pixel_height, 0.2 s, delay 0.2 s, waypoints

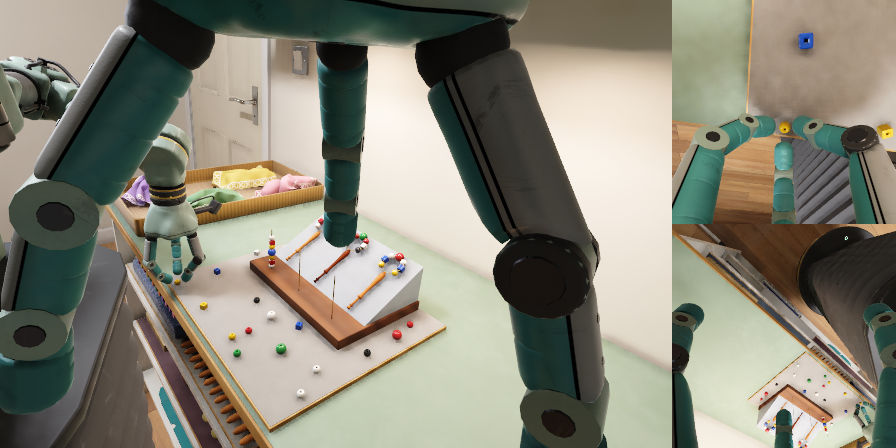R -3 88 116, 0 100 0, -79 0 62, 142, tips 0 -82 147, 71 41 147, -71 41 147. L -278 414 654, 0 100 0, 98 0 -21, 19, tips 0 18 147, 15 -9 146, -15 -9 147. Base. Camera 448, 3 41 91, 100 -7 0

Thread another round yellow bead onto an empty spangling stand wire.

R310314360500501500500 L177275027500500500500t500500500i500500500m500500500 B500500500
